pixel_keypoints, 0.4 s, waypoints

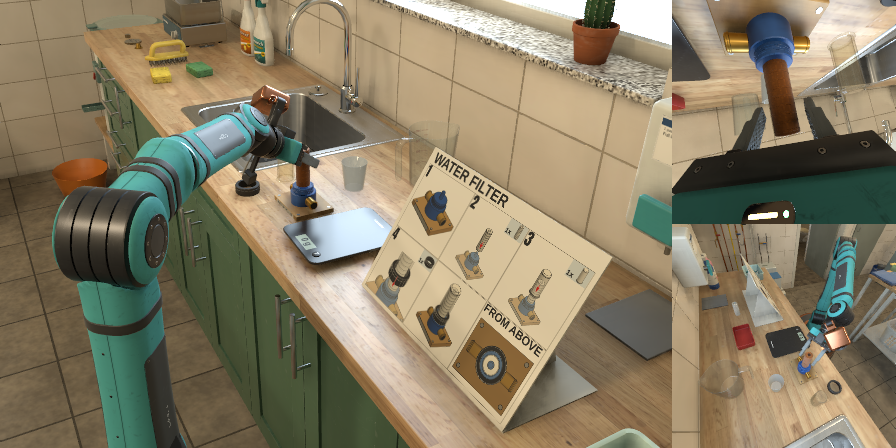R -75 -148 1556, 50 18 85, -79 -31 53, 54. Base. Camera 771, 0 -87 -50

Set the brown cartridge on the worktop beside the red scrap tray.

R436380500472404507461399493
